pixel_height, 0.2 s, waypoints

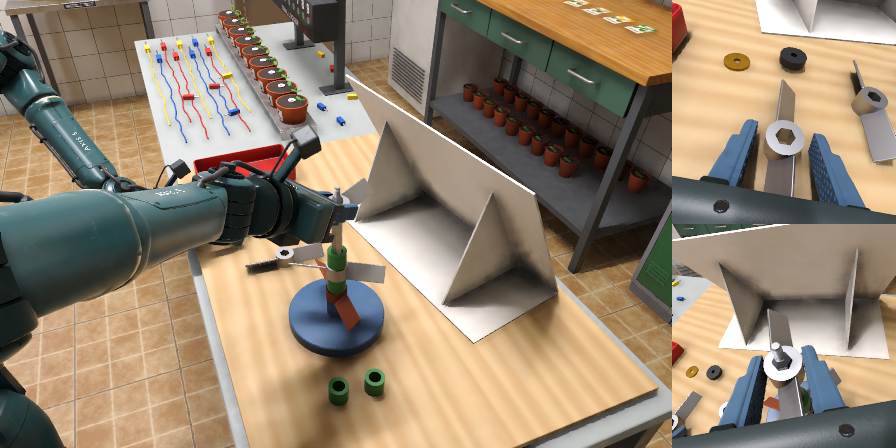R 2 417 549, 55 50 67, 78 0 -63, 33. L -186 628 751, 83 50 23, 26 1 -96, 48. Camera 656, 0 63 77, 100 0 0

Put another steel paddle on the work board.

R335183272500500500467 L233229029500500500500
